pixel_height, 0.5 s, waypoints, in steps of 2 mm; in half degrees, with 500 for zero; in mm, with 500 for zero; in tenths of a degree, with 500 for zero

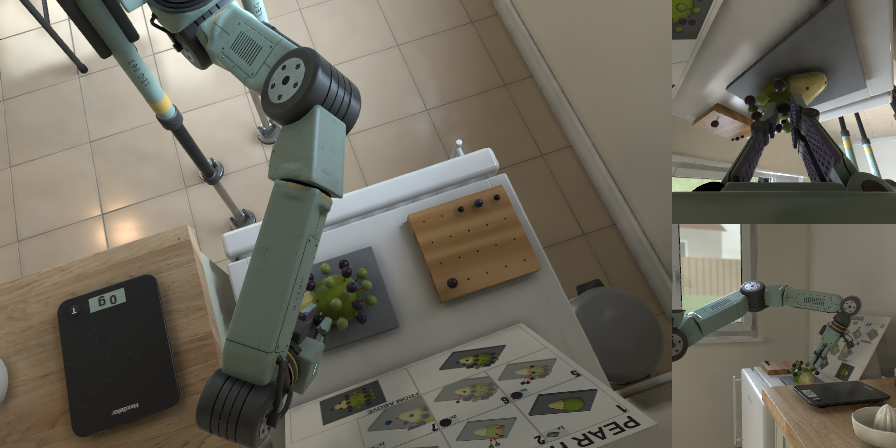R -78 751 97, 24 85 46, -93 6 37, 16. Base. Camera 1699, -6 94 32, 100 6 0

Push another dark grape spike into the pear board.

R314322472500500500495 B500500500
